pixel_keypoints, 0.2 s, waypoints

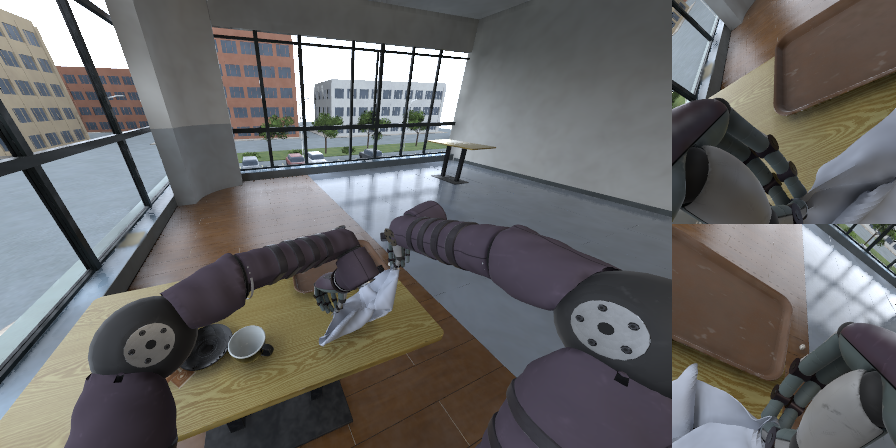R 192 135 736, 0 88 47, -6 -47 88, 0, tips 15 34 140, 21 46 141, 4 43 141, -13 42 136, -28 45 121. L -2 251 684, 0 89 46, 57 38 -73, 0, tips 15 -33 140, 21 -45 141, 3 -42 141, -13 -42 136, -27 -45 121. Camera 677, 0 -89 -46

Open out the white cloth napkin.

R586480360579540369577534372t501518494i499490496m500494497r500500500l500501500 L493528299495591314493584321t502481493i499510495m501505497r500500500l500500500
